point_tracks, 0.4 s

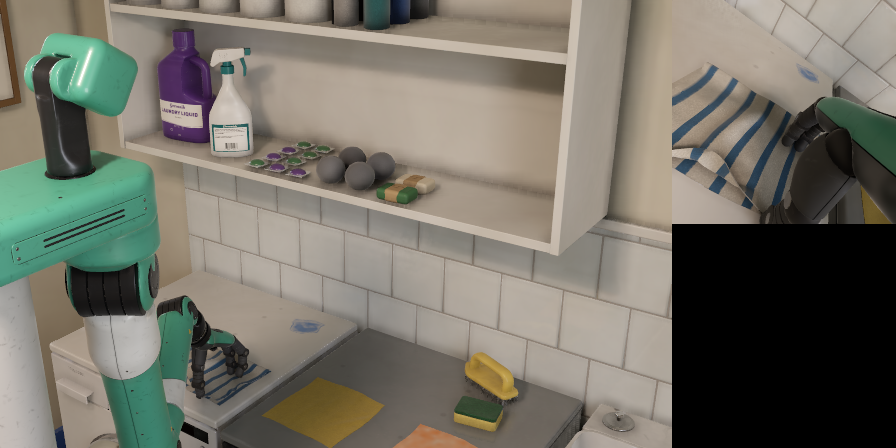R -280 367 2025, 1 93 38, 59 -31 74, 93, tips 21 0 153, 30 112 155, 5 116 154. Camera 1124, -1 -93 -38
0: (213.1, 333.7, 1.979)
1: (199.6, 389.1, 1.983)
2: (232.9, 367.7, 2.067)
3: (0.021, 0.000, 0.153)
4: (0.030, 0.112, 0.155)
5: (0.005, 0.116, 0.154)

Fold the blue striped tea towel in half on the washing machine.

0: (211.6, 335.6, 1.976)
1: (196.2, 392.1, 1.974)
2: (232.6, 369.0, 2.067)
3: (0.021, -0.003, 0.153)
4: (0.030, 0.118, 0.155)
5: (0.005, 0.124, 0.154)
